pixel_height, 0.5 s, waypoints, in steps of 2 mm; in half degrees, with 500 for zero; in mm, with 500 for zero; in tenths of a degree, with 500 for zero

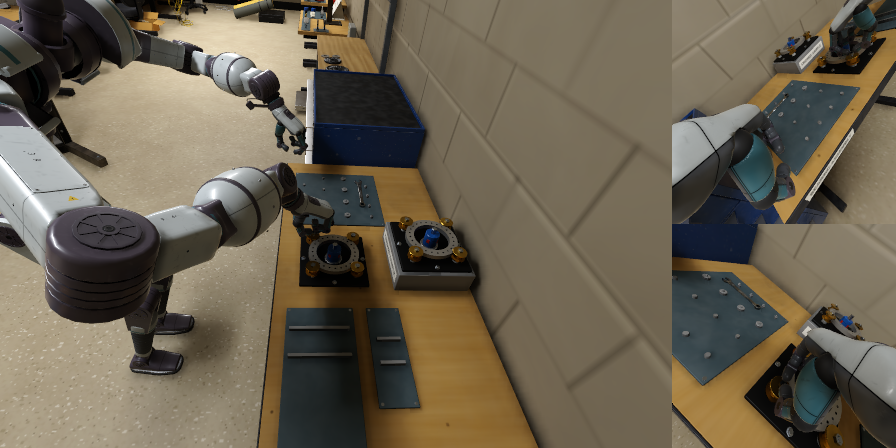R -8 699 730, -1 100 1, 95 1 30, 0, tips 24 42 133, 27 70 136, 9 55 81. L -116 649 1124, 0 100 0, -93 0 37, 9, tips 24 -37 133, 27 -79 135, 8 -54 93. Base. Camera 1554, 6 66 75, 100 -8 0

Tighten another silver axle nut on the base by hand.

R312234427499614499500t502504499i501496498m500500500 L291151452500500500499t500501500i500500500m500500500 B500500500
